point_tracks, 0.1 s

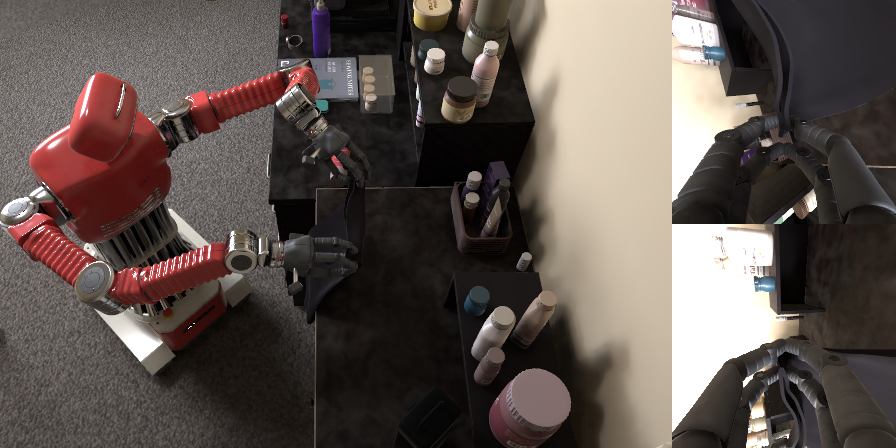R 31 79 1272, 97 9 22, -23 55 80, 0, tips 18 -3 147, 18 7 148, -18 6 148, -18 -10 148. L 60 -110 1411, 65 73 23, -48 15 86, 1, tips 19 7 147, 18 -11 147, -18 -5 147, -18 4 147. Camera 1300, 0 -56 -83
0: (295.0, 254.7, 1.246)
1: (350.1, 256.8, 1.264)
2: (347.8, 261.3, 1.280)
3: (0.018, -0.003, 0.147)
4: (0.018, 0.007, 0.148)
5: (-0.018, 0.006, 0.148)
6: (-0.018, -0.010, 0.148)
10: (327.4, 140.4, 1.383)
11: (357.2, 178.8, 1.421)
12: (361.8, 176.8, 1.402)
13: (0.019, 0.007, 0.147)
14: (0.018, -0.011, 0.147)
15: (-0.018, -0.005, 0.147)
16: (-0.018, 0.004, 0.147)

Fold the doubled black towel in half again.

0: (301.5, 255.0, 1.250)
1: (356.7, 256.4, 1.263)
2: (354.7, 261.1, 1.280)
3: (0.018, 0.023, 0.131)
4: (0.018, -0.031, 0.122)
5: (-0.018, -0.033, 0.121)
6: (-0.018, 0.030, 0.122)
10: (335.8, 140.1, 1.384)
11: (365.1, 178.6, 1.421)
12: (369.4, 176.9, 1.404)
13: (0.018, -0.020, 0.131)
14: (0.018, 0.029, 0.123)
15: (-0.018, 0.030, 0.123)
16: (-0.018, -0.030, 0.122)
